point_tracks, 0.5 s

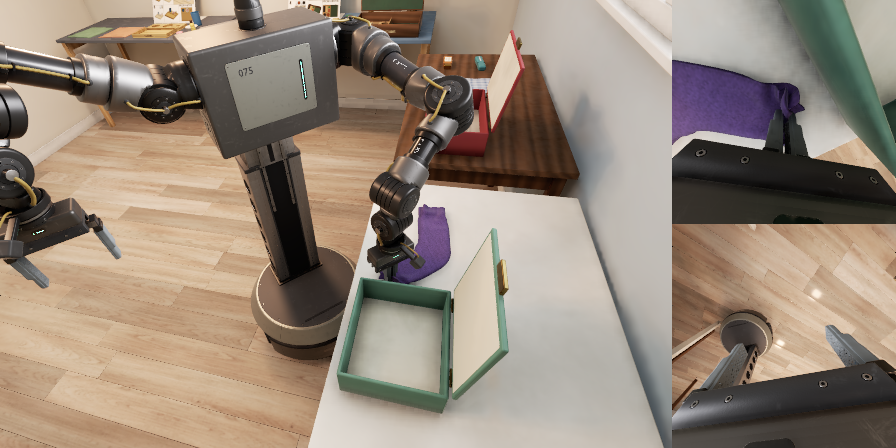R -460 74 626, 8 71 70, -87 39 -30, 110. L 145 140 937, 9 71 70, -89 37 -27, 5. Base. Camera 1581, -8 -71 -70
0: (32.8, 215.8, 0.542)
1: (116.9, 249.3, 0.645)
2: (37.8, 280.4, 0.606)
10: (389.9, 245.3, 0.854)
11: (385.0, 277.0, 0.934)
12: (392.8, 273.2, 0.941)
base: (0.000, 0.000, 0.000)

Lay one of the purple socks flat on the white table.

0: (32.9, 216.1, 0.542)
1: (117.0, 249.6, 0.645)
2: (37.9, 280.7, 0.606)
10: (401.5, 230.8, 0.842)
11: (390.4, 266.3, 0.915)
12: (398.0, 263.4, 0.924)
